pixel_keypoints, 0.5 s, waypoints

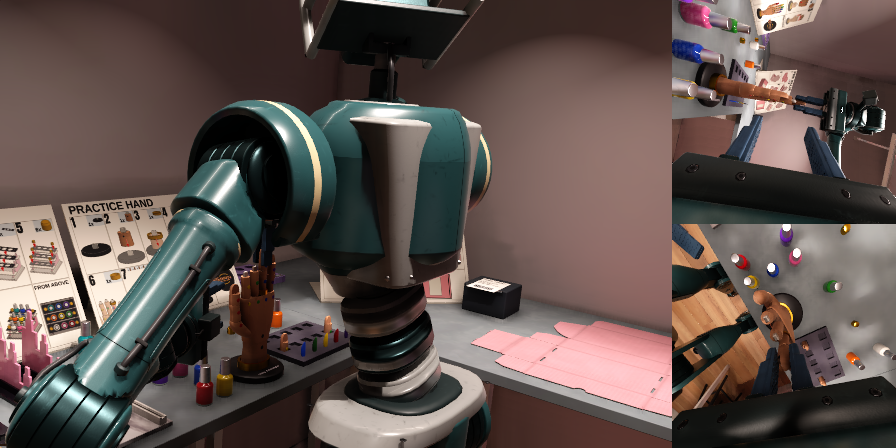R -137 63 1251, -7 98 18, -65 -18 74, 15. L -196 133 1088, 26 -16 95, 7 -98 -18, 56. Base. Camera 527, 7 -98 -18

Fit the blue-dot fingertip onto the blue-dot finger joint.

R428460502430557505422553500 L344654500
